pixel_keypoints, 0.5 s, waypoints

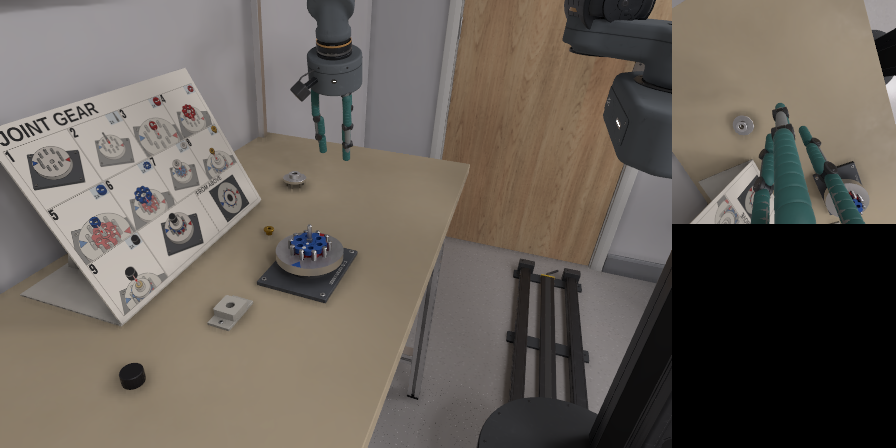R 6 -162 977, 4 73 69, 100 0 -6, 50. Base. Camera 464, 2 -87 -50

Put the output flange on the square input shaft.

R461339519455394543485381549 B500500500
